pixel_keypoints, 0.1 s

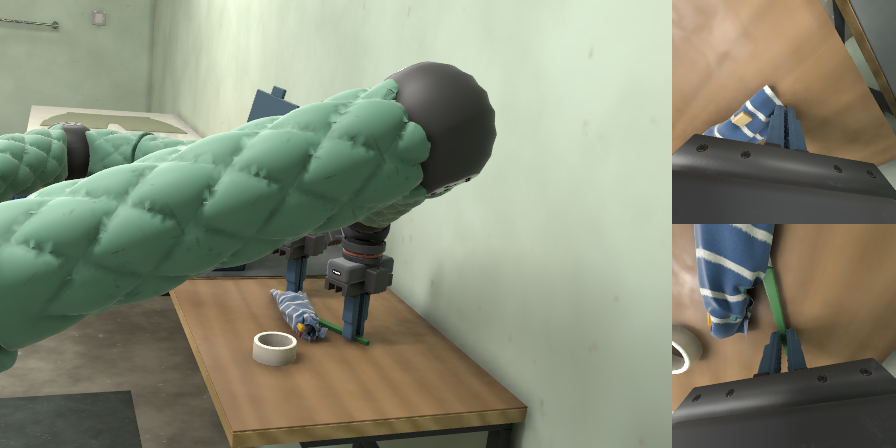R 28 171 1229, -11 96 24, 69 -10 72, 9. L -76 120 1396, -11 96 24, 58 -13 80, 3. Camera 476, 11 -96 -24

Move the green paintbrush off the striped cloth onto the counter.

R527552498513659500523655497 L464503500463594502453599498
